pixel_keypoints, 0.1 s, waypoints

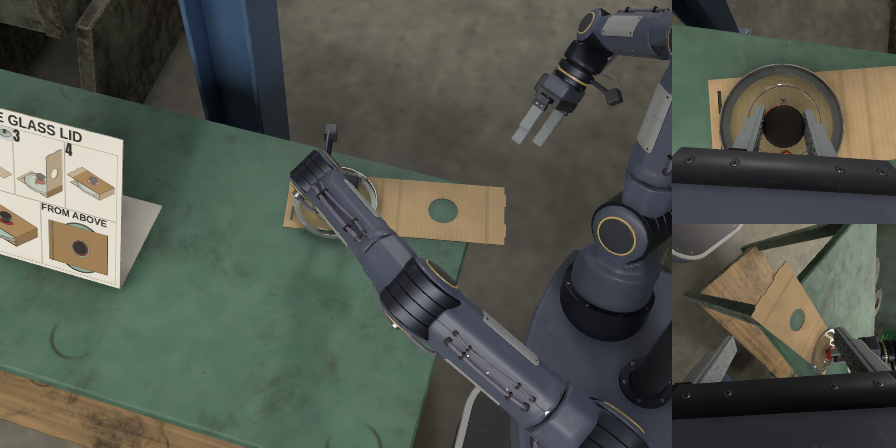R 362 -160 1587, -50 80 34, -52 5 -86, 110. L 0 -69 1629, 15 5 99, 96 22 -15, 41. Camera 1394, -1 -53 -85

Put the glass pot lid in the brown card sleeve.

R730288499703371500680368500 L490436500514449500487440499
